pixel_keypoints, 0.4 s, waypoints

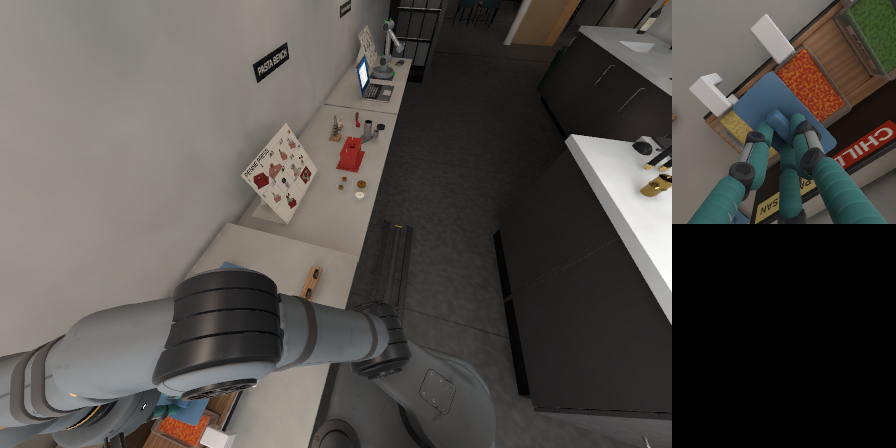R -320 352 456, 0 61 79, -24 77 -60, 22. Base. Camera 779, 0 -61 -79

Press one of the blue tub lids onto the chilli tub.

R294802503341779495330809507 B500500500
